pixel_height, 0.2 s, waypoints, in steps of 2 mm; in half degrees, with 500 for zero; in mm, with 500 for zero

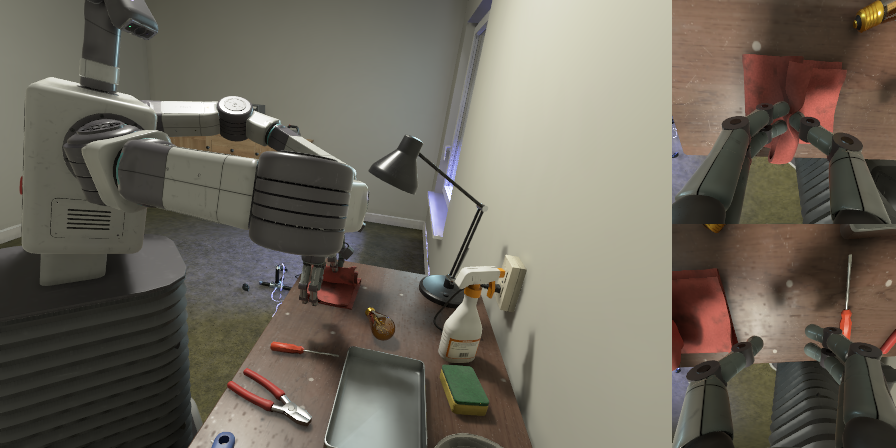R -11 444 729, 0 100 0, -22 1 -97, 46, tips 0 -32 145, 12 31 146, -12 31 146. L 43 458 902, 12 99 -3, -22 0 -98, 0, tips 0 14 145, 12 -2 147, -12 -3 146. Camera 1297, 3 35 94, 100 -9 0

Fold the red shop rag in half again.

R313291427500500500499t500500500i500501500m500501500 L333273411501500503500t500472484i500522487m500521487
